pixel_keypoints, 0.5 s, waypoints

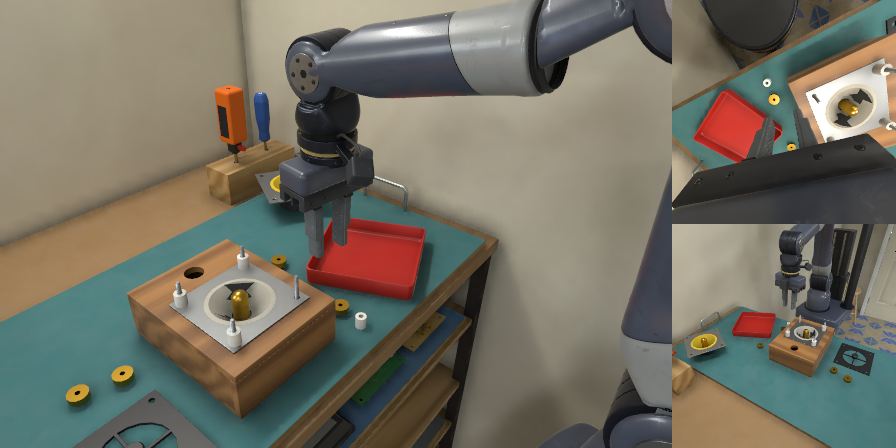R -10 22 645, 0 85 53, -75 35 -56, 30. Camera 511, 0 -85 -53

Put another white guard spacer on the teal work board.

R393383543416495540388517535
